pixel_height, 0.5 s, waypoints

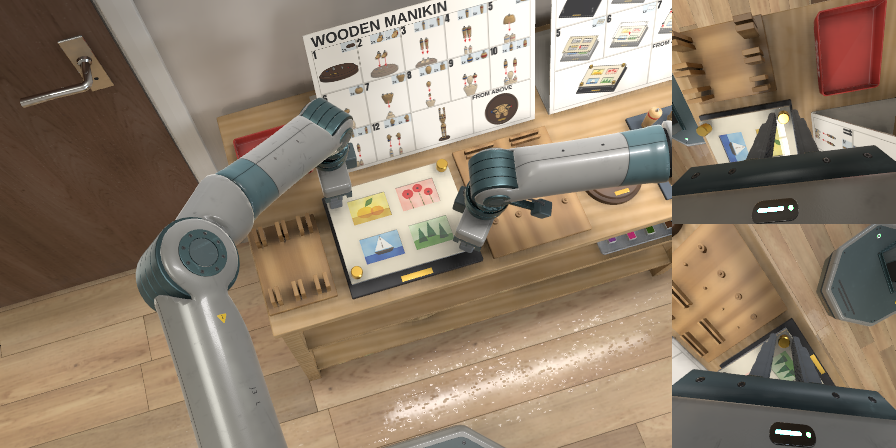R 186 1171 409, 0 100 0, -43 0 -90, 29. L -63 1170 499, 0 100 0, -25 0 97, 29. Base. Camera 1233, -5 94 35, 100 5 0

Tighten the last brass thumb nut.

R470236063500500500471 L332193063500500500471 B500500500
